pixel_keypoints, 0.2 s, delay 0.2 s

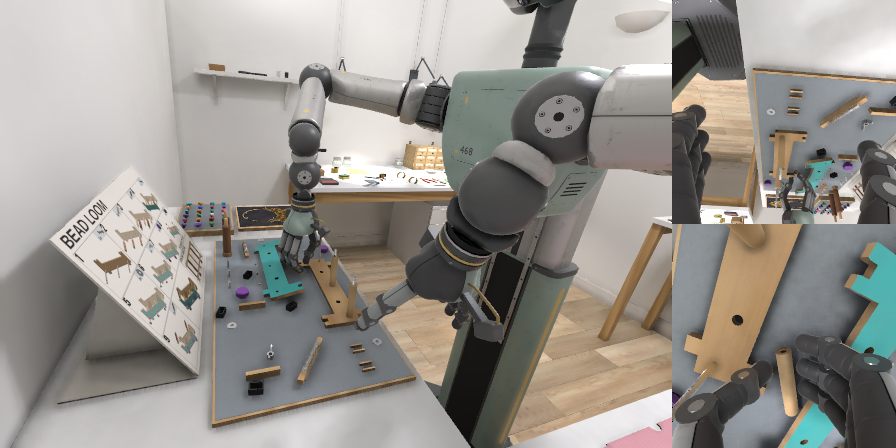R -93 97 843, -8 93 37, -68 22 -70, 20, tips 0 -19 144, 23 18 146, 0 18 146, -23 19 146. L 110 133 472, -21 69 69, -94 4 -33, 126, tips 0 76 145, 23 -74 147, 0 -74 147, -23 -74 147. Camera 456, 9 -93 -37

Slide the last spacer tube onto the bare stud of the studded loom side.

R466497507471556507456563504t500500501i500500501m500500501r500499500 L610560500
